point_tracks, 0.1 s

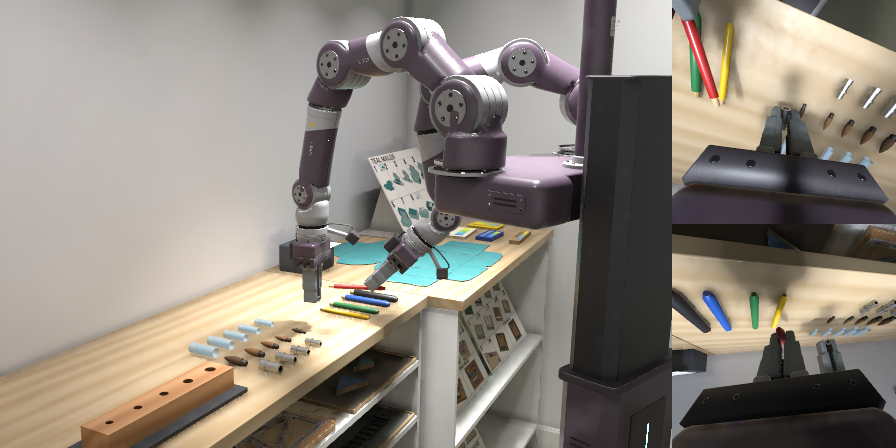R 80 131 1623, -70 67 25, -16 20 -97, 8. L -50 152 1565, 0 98 21, -36 20 -91, 12. Base. Camera 1396, 0 -98 -20
0: (410.5, 246.1, 1.593)
1: (372.0, 280.3, 1.637)
2: (370.5, 283.8, 1.609)
10: (311.0, 239.5, 1.540)
11: (308.6, 296.4, 1.550)
12: (314.5, 292.1, 1.580)
base: (0.000, 0.000, 0.000)

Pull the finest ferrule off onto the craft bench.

0: (410.5, 246.1, 1.593)
1: (371.8, 280.8, 1.633)
2: (370.8, 283.3, 1.613)
10: (314.5, 247.5, 1.506)
11: (311.5, 305.3, 1.518)
12: (317.8, 301.5, 1.543)
